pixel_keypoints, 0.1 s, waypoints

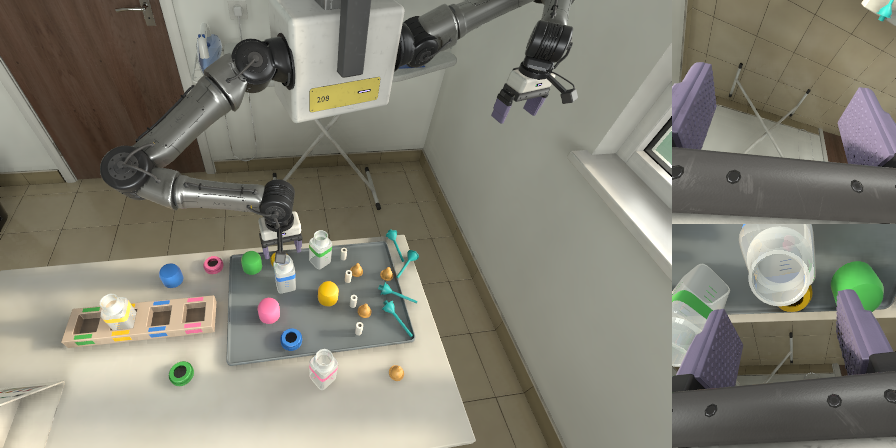R -141 61 988, -5 66 75, -95 19 -23, 72. L 450 -282 952, -5 65 76, -92 27 -30, 94. Base. Camera 940, 5 -65 -76

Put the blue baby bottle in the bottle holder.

R447510511466547510432559510 L699261499 B500500500
